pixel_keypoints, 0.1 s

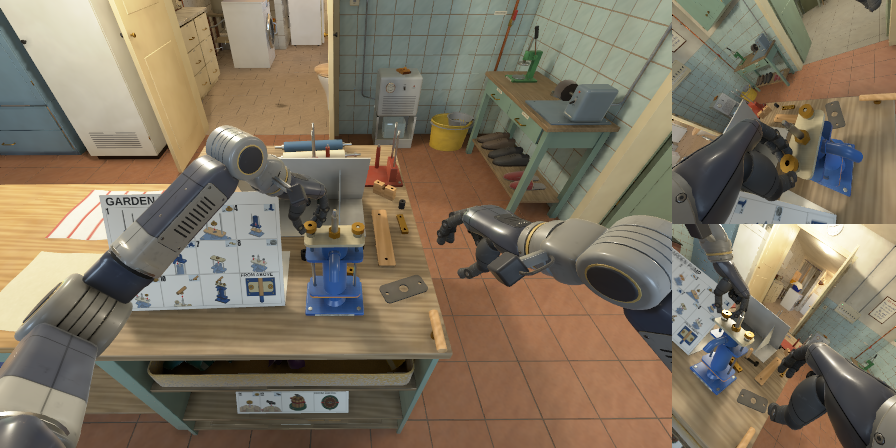R 197 50 513, -18 52 83, -26 -84 47, 46, tips 15 16 124, 24 77 126, 6 78 125, -10 40 66, -21 39 59. L -54 0 648, 0 73 68, -71 48 -51, 20, tips 15 -27 124, 23 -63 125, 7 -61 125, -10 -43 55, -22 -42 50. Base. Head 0 43. Camera 717, 0 -73 -68

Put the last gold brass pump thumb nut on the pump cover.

R663484499t500500500i500500500r500500500l500500500 L470427498467505501479493496t500502500i500500500m500500500r500500500l500500500 B500500500
